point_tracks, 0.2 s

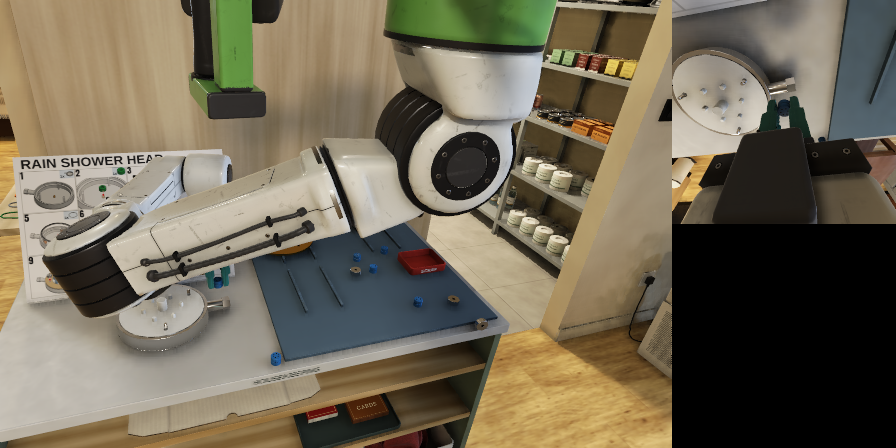R -239 111 883, -7 88 47, 92 -12 37, 18. Base. Camera 1463, 7 -88 -47
0: (212.8, 225.7, 0.827)
1: (206.9, 279.6, 0.876)
2: (226.1, 276.4, 0.890)
base: (0.000, 0.000, 0.000)

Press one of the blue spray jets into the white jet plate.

0: (184.7, 229.4, 0.810)
1: (182.4, 283.7, 0.861)
2: (197.7, 281.0, 0.872)
